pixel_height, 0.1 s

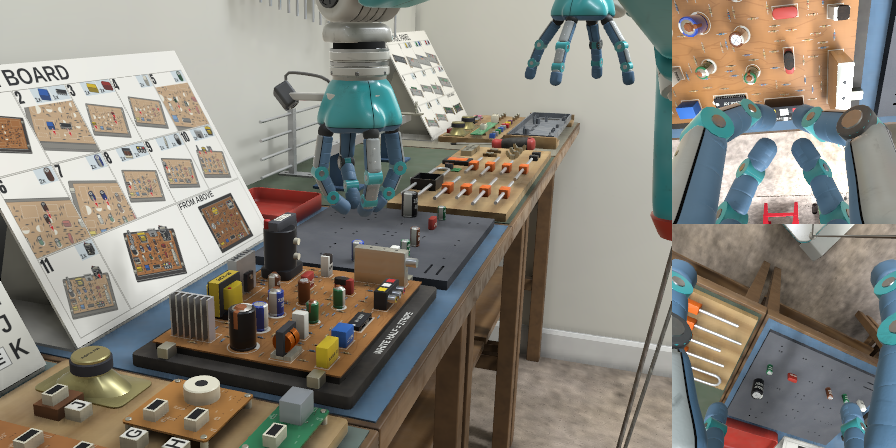R 347 86 1098, 0 100 0, -64 0 -77, 126, tips 0 -73 123, 72 0 123, 0 72 123, -72 0 123. L 24 189 759, 1 100 -2, -30 2 95, 20, tips 0 17 123, 16 0 123, 0 -16 123, -17 0 123. Base. Camera 296, 0 27 96, 100 0 0

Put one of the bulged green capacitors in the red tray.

R577073211500500500500 L354206104502493501501t500501500i500500500m500499500r499500500
